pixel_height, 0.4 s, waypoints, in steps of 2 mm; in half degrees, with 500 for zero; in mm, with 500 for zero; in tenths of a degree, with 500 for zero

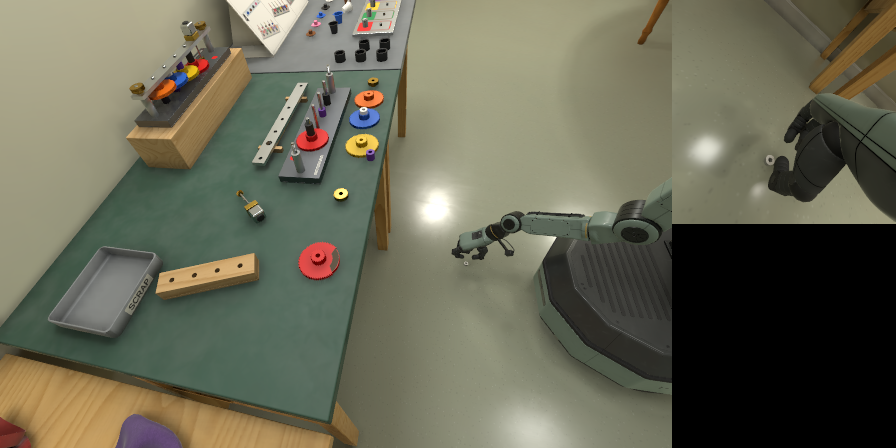R 365 1259 747, 0 100 0, -98 0 19, 14, tips 22 33 128, 23 80 131, 8 53 90, -13 48 80. Base. Camera 1310, -12 78 61, 99 15 0

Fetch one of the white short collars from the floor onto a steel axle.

R464263000499501501500t500500500i500500500m500500500r500500500 B500500500
